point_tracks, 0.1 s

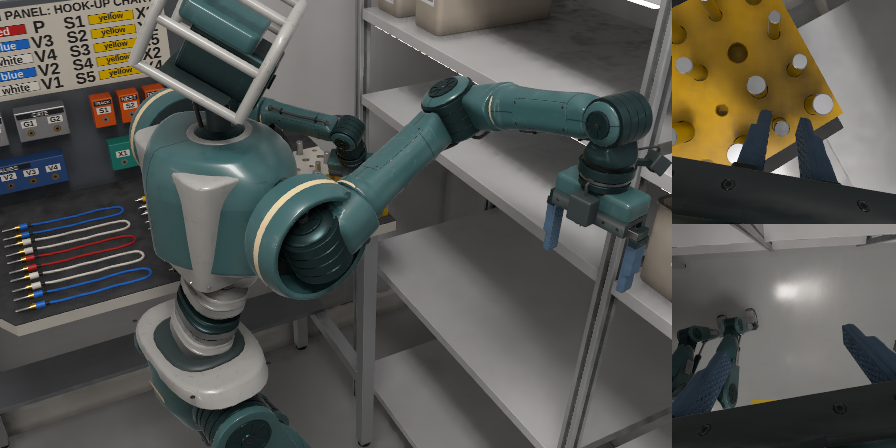R 341 50 976, 1 84 54, 59 43 -68, 110. L 52 -83 1722, 13 54 83, 96 14 -24, 26. Base. Camera 936, -1 -84 -54
0: (602.4, 182.4, 0.912)
1: (547.6, 238.2, 1.021)
2: (626.9, 282.7, 0.932)
10: (351.5, 157.3, 1.623)
11: (366.1, 189.5, 1.717)
12: (347.7, 187.0, 1.728)
base: (0.000, 0.000, 0.000)

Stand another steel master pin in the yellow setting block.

0: (602.1, 182.6, 0.912)
1: (547.4, 238.4, 1.021)
2: (626.6, 282.9, 0.932)
10: (348.8, 138.7, 1.610)
11: (364.4, 172.4, 1.703)
12: (344.2, 169.8, 1.715)
